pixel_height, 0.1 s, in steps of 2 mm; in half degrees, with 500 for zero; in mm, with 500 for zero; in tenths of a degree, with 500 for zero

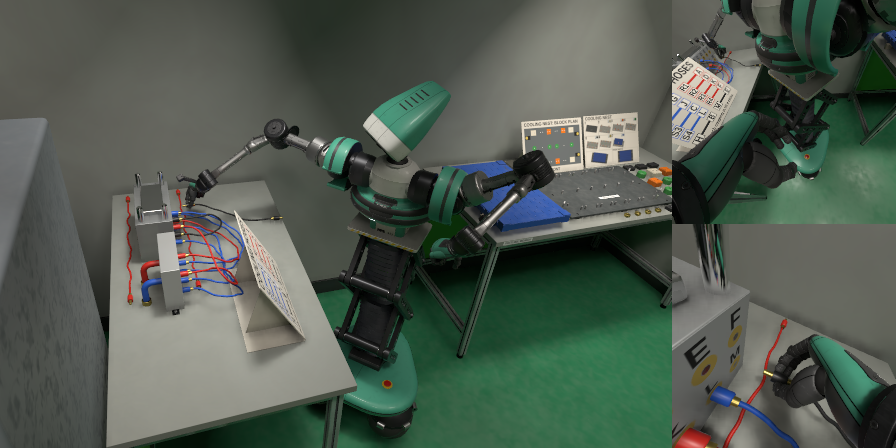R -537 1172 1816, -31 95 -4, -32 -6 95, 13, tips 15 32 124, 24 60 125, 6 60 125, -10 43 56, -22 42 51. L 426 950 1227, 34 92 22, 69 -9 -71, 29, tips 15 -25 124, 24 -69 125, 7 -68 125, -10 -40 66, -21 -39 60. Base. Camera 2093, 4 56 83, 100 -8 0

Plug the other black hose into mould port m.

R188203460500499500488t502516495i498492498m500491496r500500500l500500500 L448262571500500500501t500500500i500500500m500499500r500500500l500499499 B500500500
